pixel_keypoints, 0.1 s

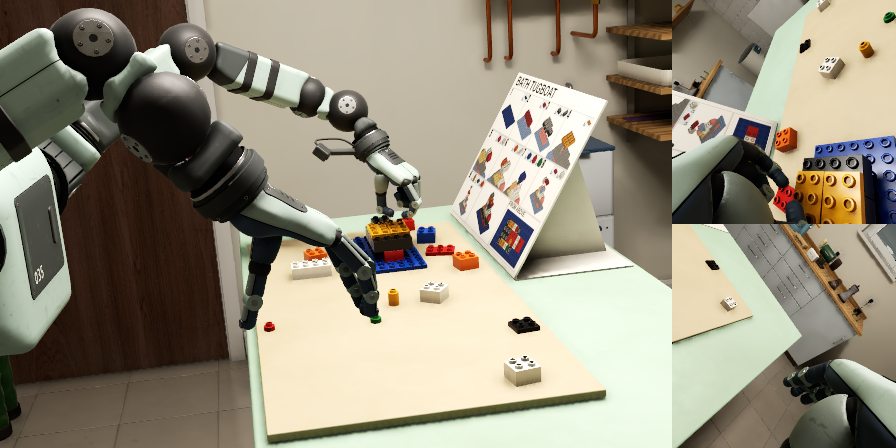R -25 72 784, 8 96 27, 97 -14 20, 81, tips 13 -10 103, 18 89 104, 3 89 105, -11 90 102. L 104 -9 1536, 9 96 27, -80 -9 59, 8, tips 14 -25 91, 15 -53 92, 5 -36 62, -8 -34 55. Base. Camera 490, -8 -96 -27

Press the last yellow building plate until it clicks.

R456419501 L556385500554489501569491499t500501499i500502499m500500500r500500500 B500500500
